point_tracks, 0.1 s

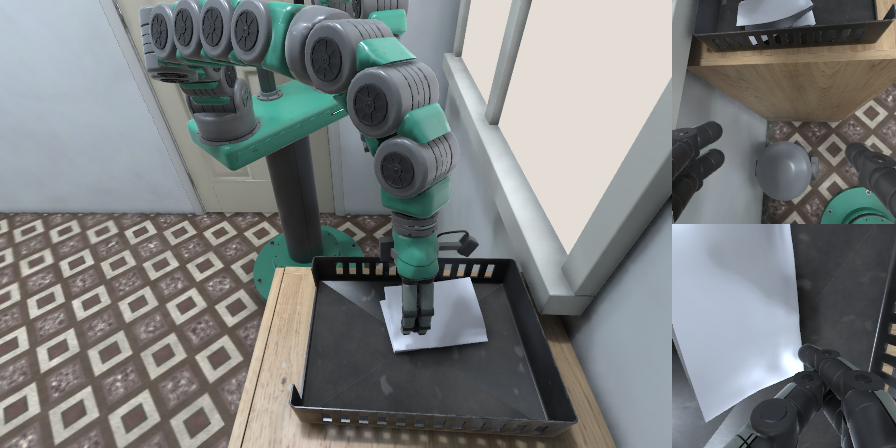R 114 134 525, 7 88 47, 2 47 -88, 0, tips 0 27 140, 12 20 154, -12 19 154. L 117 -163 672, 16 96 23, -97 11 22, 92, tips 0 55 145, 12 -54 146, -12 -54 146. Camera 1326, -7 -73 -68
0: (412.7, 244.1, 0.469)
1: (408.8, 307.3, 0.534)
2: (411.5, 316.4, 0.516)
3: (0.000, 0.027, 0.140)
4: (0.012, 0.020, 0.154)
5: (-0.012, 0.019, 0.154)
10: (387.6, 73.4, 0.644)
11: (366.7, 143.7, 0.685)
12: (425.2, 134.2, 0.660)
13: (0.000, 0.055, 0.145)
14: (0.012, -0.054, 0.146)
15: (-0.012, -0.054, 0.146)

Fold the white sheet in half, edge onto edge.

0: (418.7, 244.0, 0.469)
1: (414.3, 307.1, 0.534)
2: (417.3, 316.2, 0.517)
3: (0.000, 0.036, 0.133)
4: (0.012, 0.015, 0.154)
5: (-0.012, 0.013, 0.153)
10: (387.5, 73.4, 0.644)
11: (366.7, 143.7, 0.685)
12: (425.1, 134.3, 0.660)
